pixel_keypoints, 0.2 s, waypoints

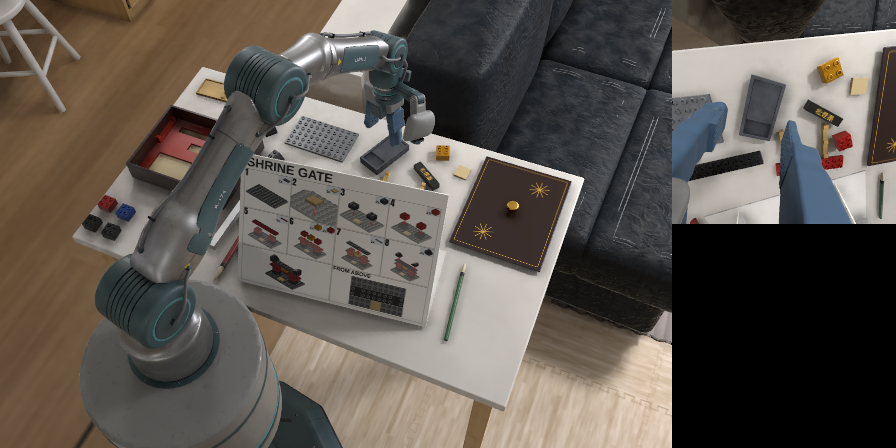R 134 -197 1679, 15 61 77, 65 53 -54, 67. Base. Camera 1376, -7 -56 -82

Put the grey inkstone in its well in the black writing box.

R552322510 B500500500
